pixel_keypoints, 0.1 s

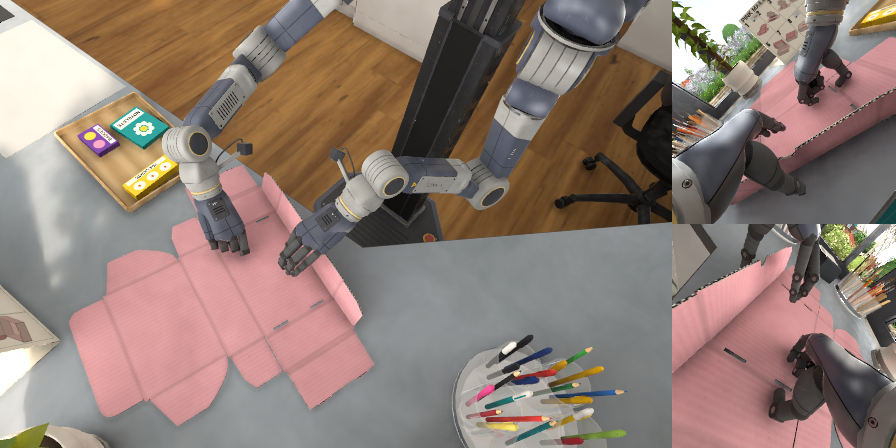R -224 35 890, -12 50 86, 55 75 -36, 28, tips 16 17 106, 16 77 107, 6 44 74, -10 40 66, -21 39 60. L -64 55 842, -26 58 77, 79 -33 51, 89, tips 16 4 125, 21 -97 127, 4 -102 125, -12 -102 121, -28 -102 104. Base. Camera 1554, 11 -51 -86

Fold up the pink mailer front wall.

R393485513393510514404538513t500499499i498505505m500500500l500500500 L485488510493523507452551515t499497500i500497499m500505500r500506500l500504502 B500500500
